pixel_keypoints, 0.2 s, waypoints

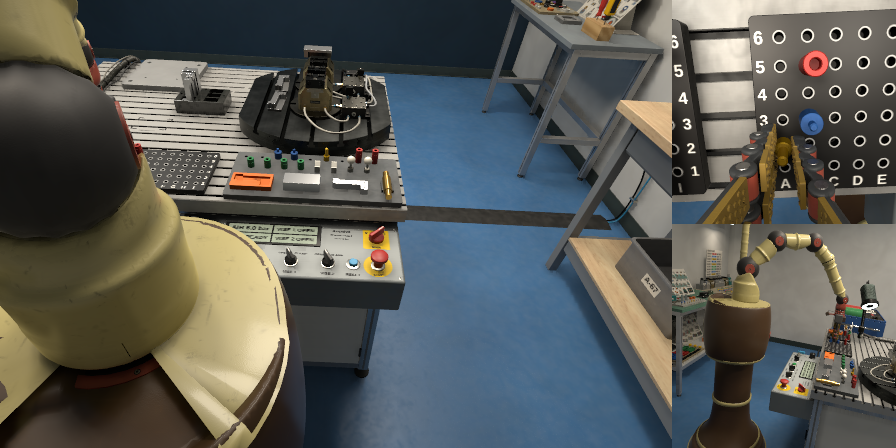R -549 -144 969, -4 73 68, 100 5 1, 13. Base. Camera 1505, 4 -74 -67

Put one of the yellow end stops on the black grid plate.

R264348500272413500291414500 B500500500
